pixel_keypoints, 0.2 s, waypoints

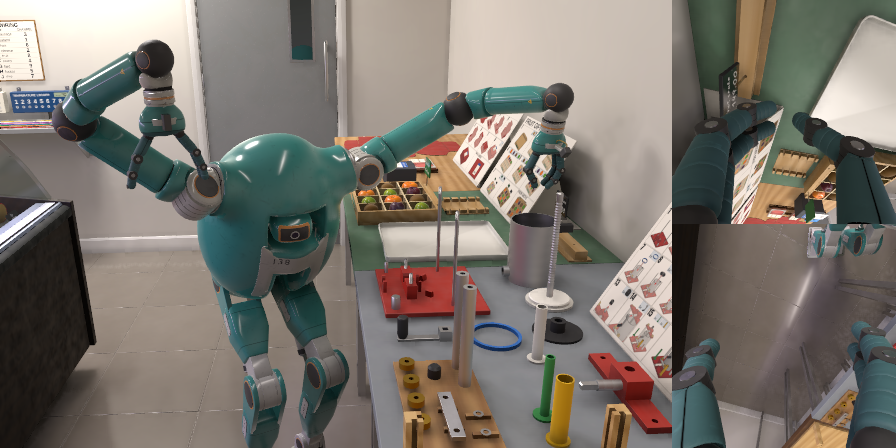R -345 -98 1269, 2 94 33, 87 -18 45, 126, tips 0 -75 146, 12 74 147, -12 74 147. L 549 -112 1653, -2 87 50, -97 10 -22, 16, tips 0 17 146, 12 -15 146, -12 -16 147. Base. Camera 629, -2 -94 -33

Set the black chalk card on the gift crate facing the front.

R326341500 L716376500699437503714436502t500499500i500499500m500500500 B500500500
